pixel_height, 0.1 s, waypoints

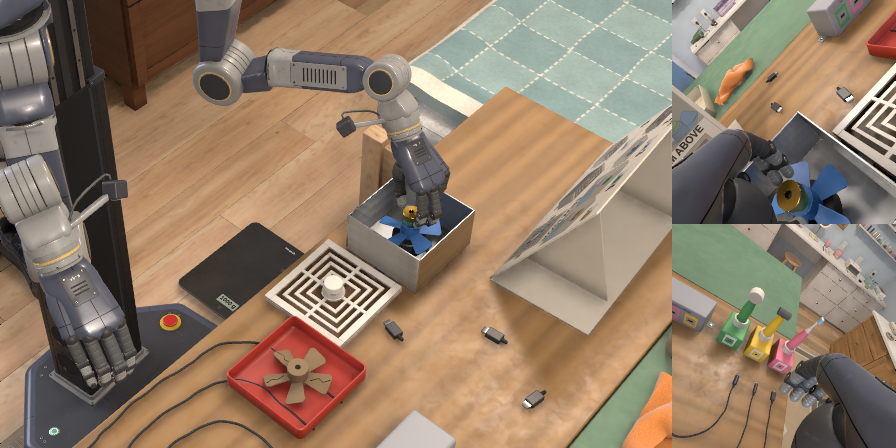R -264 1161 861, 0 100 0, 61 0 -79, 62, tips 14 8 125, 21 85 125, 4 86 125, -12 86 122, -28 88 109. L 163 1376 1321, 0 100 0, -57 0 82, 39, tips 15 -19 124, 23 -74 126, 6 -73 125, -10 -41 66, -21 -40 59. Base. Camera 1465, 2 73 68, 100 -2 0

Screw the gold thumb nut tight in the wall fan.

R107349303500499500501t500500500i500500500m500500500r500501500 L411211086501455500499t500500499i500500500m500501500r500500500l500501501 B500500500
